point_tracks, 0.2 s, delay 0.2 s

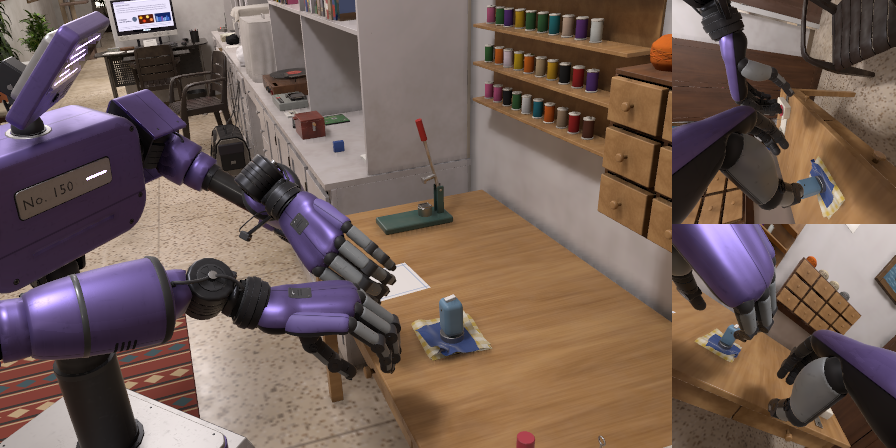R 55 256 1137, 50 77 40, 86 -49 -13, 50, tips 26 44 218, 37 120 219, 7 120 219, -22 121 213, -48 124 191. L 70 130 1318, 77 51 38, -19 -38 90, 85, tips 26 -26 218, 37 -137 219, 7 -138 219, -22 -139 213, -48 -142 191. Camera 860, -9 -90 -42
0: (332.4, 312.7, 1.089)
1: (347.8, 365.9, 1.142)
2: (379.9, 348.9, 1.132)
3: (0.026, 0.044, 0.218)
4: (0.037, 0.120, 0.219)
5: (0.007, 0.120, 0.219)
6: (-0.022, 0.121, 0.213)
7: (-0.048, 0.124, 0.191)
10: (324.6, 254.9, 1.272)
11: (361.4, 270.9, 1.365)
12: (372.6, 293.4, 1.270)
13: (0.026, -0.026, 0.218)
14: (0.037, -0.137, 0.219)
15: (0.007, -0.138, 0.219)
16: (-0.022, -0.139, 0.213)
17: (-0.048, -0.142, 0.191)

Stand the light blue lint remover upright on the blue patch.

0: (332.4, 312.7, 1.089)
1: (347.7, 365.9, 1.142)
2: (380.1, 348.8, 1.132)
10: (320.1, 251.6, 1.264)
11: (355.7, 268.4, 1.360)
12: (367.5, 291.2, 1.265)
14: (0.037, -0.138, 0.219)
